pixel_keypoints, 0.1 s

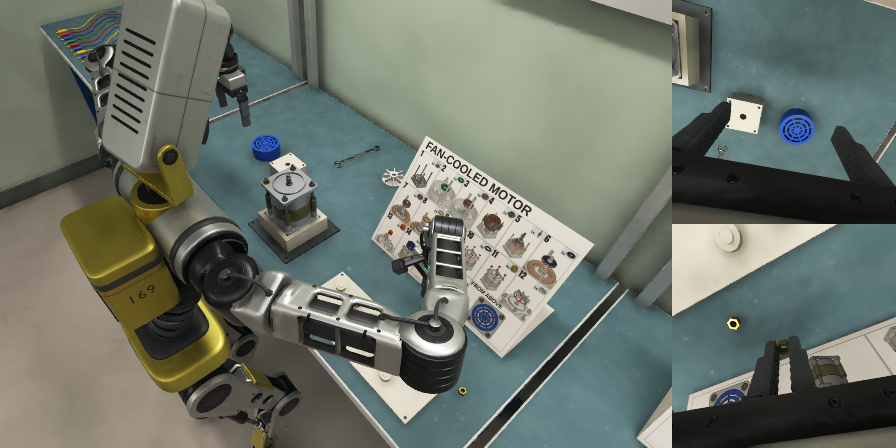R 205 159 957, 0 68 73, -45 -66 61, 12. L -271 -299 1151, 1 68 73, -64 -56 53, 110. Base. Camera 863, 0 -68 -73

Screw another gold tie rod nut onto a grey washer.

R582523504579581506571570500 L389268501 B500500500
